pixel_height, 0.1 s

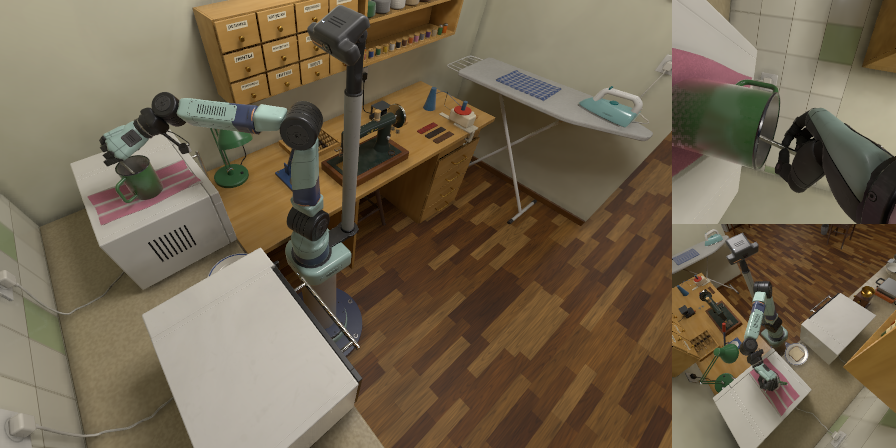R -662 575 740, -83 52 20, -28 -7 -96, 0, tips 17 38 105, 19 55 107, 6 45 62, -10 43 56, -22 41 51. Camera 711, 0 77 64, 100 0 0

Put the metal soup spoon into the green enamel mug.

R111156136500500500516t500485501i498518499m500499504r500498502l500498502
